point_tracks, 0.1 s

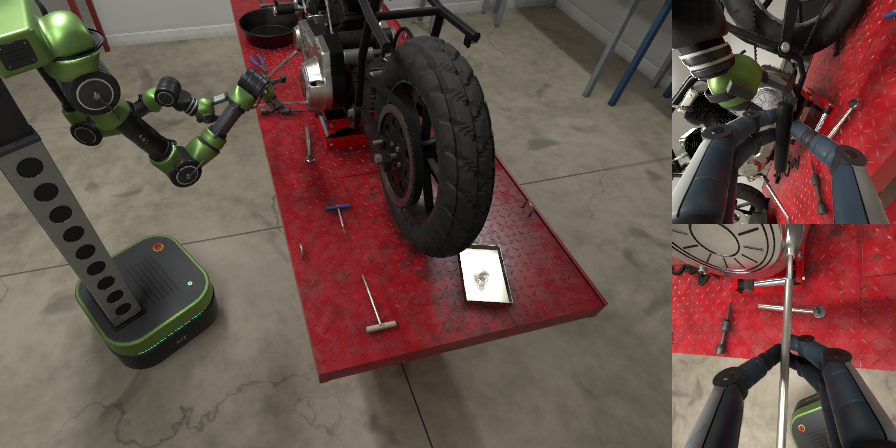R -205 -422 1596, 32 30 90, 34 84 -41, 0, tips 0 -6 145, 12 5 147, -12 3 147. L -332 -400 1541, 97 -12 23, -3 81 58, 11, tips 0 14 144, 12 -14 145, -12 -13 146. Base. Camera 1906, 2 -65 -76
0: (262.0, 85.6, 1.488)
1: (277.0, 103.0, 1.600)
2: (278.6, 107.1, 1.592)
3: (0.000, -0.006, 0.145)
4: (0.012, 0.005, 0.147)
5: (-0.012, 0.003, 0.147)
10: (203.0, 109.6, 1.513)
11: (239.2, 111.5, 1.550)
12: (238.4, 103.0, 1.532)
13: (0.000, 0.014, 0.144)
14: (0.012, -0.014, 0.145)
15: (-0.012, -0.013, 0.146)
base: (0.000, 0.000, 0.000)

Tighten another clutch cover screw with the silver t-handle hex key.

0: (262.0, 87.0, 1.492)
1: (276.9, 104.3, 1.603)
2: (278.5, 108.4, 1.595)
3: (0.000, -0.004, 0.144)
4: (0.012, 0.004, 0.146)
5: (-0.012, 0.001, 0.146)
10: (204.1, 112.9, 1.524)
11: (239.9, 112.0, 1.553)
12: (239.2, 106.5, 1.541)
13: (0.000, -0.007, 0.135)
14: (0.012, 0.004, 0.138)
15: (-0.012, 0.008, 0.135)
